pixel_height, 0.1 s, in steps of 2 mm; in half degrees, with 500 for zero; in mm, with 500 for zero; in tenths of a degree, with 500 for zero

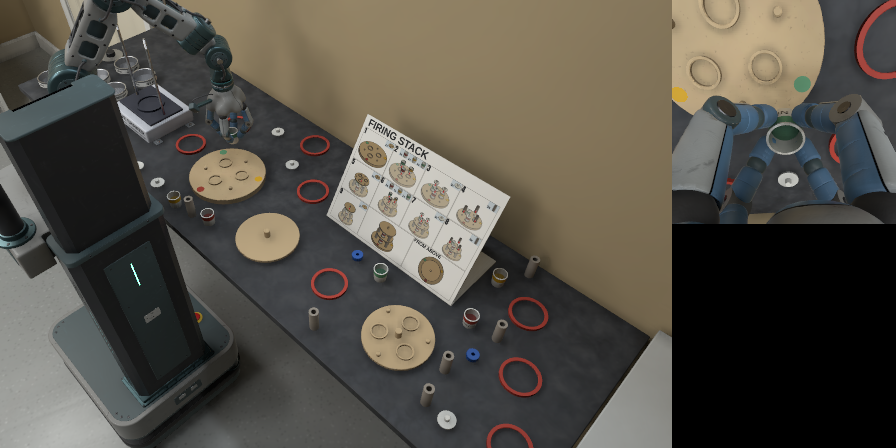R -301 1053 1311, 1 100 0, 9 0 100, 29, tips 0 -22 158, 24 0 157, 0 26 158, -24 0 158. Base. Camera 1907, 0 74 67, 100 0 0

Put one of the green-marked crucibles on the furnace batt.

R222139428499499501485t500508496i489500495m500487494r513500494 B500500500
